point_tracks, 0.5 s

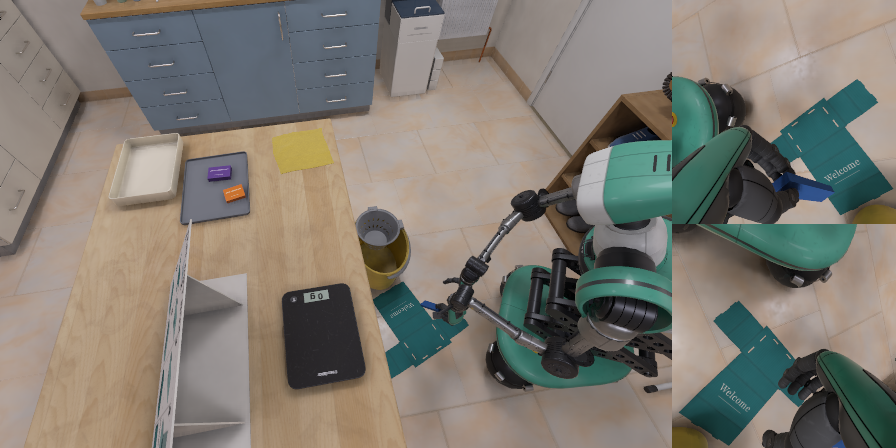R 474 274 1360, -48 18 86, 45 89 7, 50, tips 15 14 124, 21 79 126, 4 79 126, -12 80 122, -27 82 110. L 404 334 1268, -25 -2 97, -46 -88 -13, 8, tips 15 -33 124, 21 -57 126, 4 -56 126, -12 -50 122, -27 -52 109. Base. Camera 1657, -2 -55 -83
0: (472.6, 288.4, 1.257)
1: (444.8, 281.0, 1.357)
2: (451.9, 295.8, 1.362)
3: (0.015, 0.014, 0.124)
4: (0.021, 0.079, 0.126)
5: (0.004, 0.079, 0.126)
6: (-0.012, 0.080, 0.122)
7: (-0.027, 0.082, 0.110)
10: (457.4, 318.0, 1.152)
11: (437.1, 305.6, 1.266)
12: (440.1, 311.7, 1.270)
13: (0.015, -0.033, 0.124)
14: (0.021, -0.057, 0.126)
15: (0.004, -0.056, 0.126)
16: (-0.012, -0.050, 0.122)
17: (-0.027, -0.052, 0.109)
base: (0.000, 0.000, 0.000)

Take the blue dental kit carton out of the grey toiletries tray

0: (472.4, 289.0, 1.257)
1: (444.6, 281.7, 1.357)
2: (451.7, 296.5, 1.362)
7: (-0.027, 0.081, 0.109)
10: (453.7, 309.7, 1.147)
11: (433.9, 298.7, 1.262)
12: (436.0, 303.0, 1.265)
13: (0.015, -0.036, 0.124)
14: (0.021, -0.053, 0.125)
15: (0.004, -0.054, 0.125)
